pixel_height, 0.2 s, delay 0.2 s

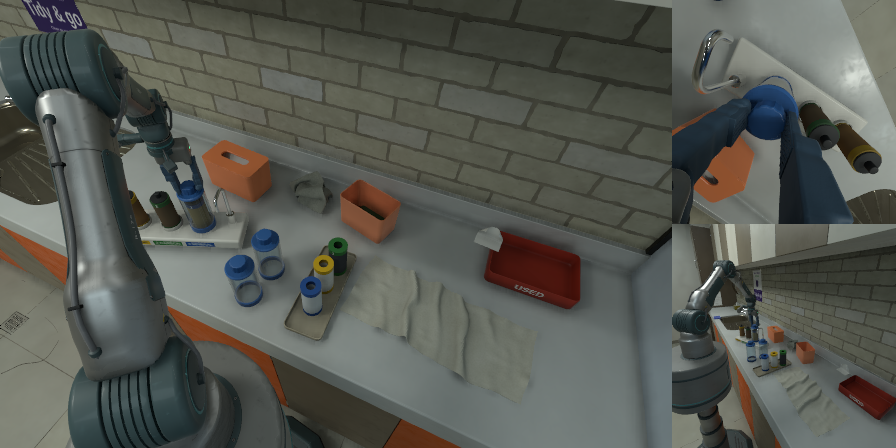R -426 693 721, 0 100 1, -97 0 -23, 40. Base. Camera 901, 1 76 65, 100 -1 0

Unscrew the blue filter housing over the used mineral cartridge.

R180189208499446500491 B500500500
